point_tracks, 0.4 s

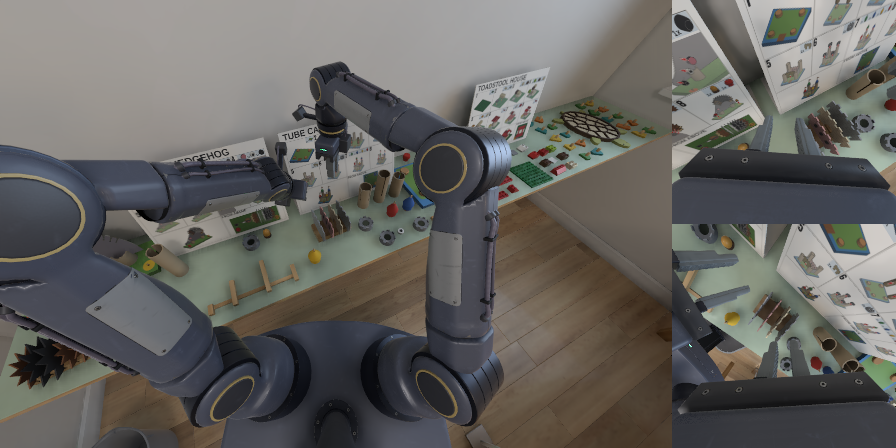R -10 -153 636, 0 58 81, 33 -77 55, 16. L -127 -94 668, 4 -3 100, 99 15 -4, 32. Base. Head 0 54. Camera 683, 0 -58 -82
0: (330.9, 130.3, 0.538)
1: (329.4, 173.3, 0.626)
2: (333.8, 165.1, 0.646)
10: (281.1, 186.0, 0.548)
11: (300.8, 192.8, 0.667)
12: (283.9, 190.3, 0.669)
base: (0.000, 0.000, 0.000)
head: (-0.002, 0.951)

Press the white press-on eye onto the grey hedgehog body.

0: (348.7, 125.1, 0.518)
1: (342.7, 169.6, 0.607)
2: (350.3, 162.5, 0.624)
10: (310.4, 192.7, 0.561)
11: (320.2, 200.9, 0.683)
12: (305.7, 191.9, 0.679)
head: (-0.003, 0.950)
